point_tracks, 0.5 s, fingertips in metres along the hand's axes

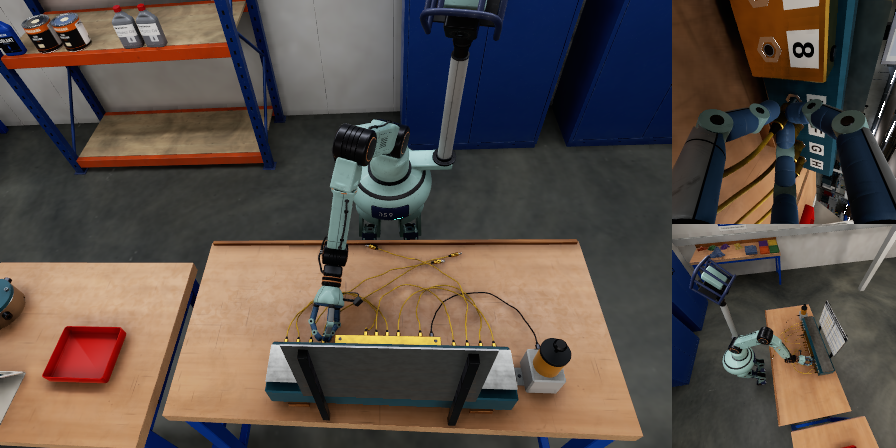R -34 336 1340, -12 97 -21, -70 -23 -67, 9, tips 0 -13 146, 9 5 144, -12 8 146. Base. Camera 1310, -10 -62 -78
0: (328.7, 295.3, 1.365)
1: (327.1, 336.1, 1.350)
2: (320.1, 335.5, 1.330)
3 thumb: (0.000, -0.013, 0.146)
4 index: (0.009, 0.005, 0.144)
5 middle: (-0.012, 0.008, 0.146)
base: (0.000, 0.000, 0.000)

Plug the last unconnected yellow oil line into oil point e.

0: (327.7, 296.1, 1.364)
1: (325.0, 336.8, 1.346)
2: (320.1, 336.4, 1.332)
3 thumb: (0.000, -0.010, 0.144)
4 index: (0.008, 0.005, 0.144)
5 middle: (-0.007, 0.005, 0.144)
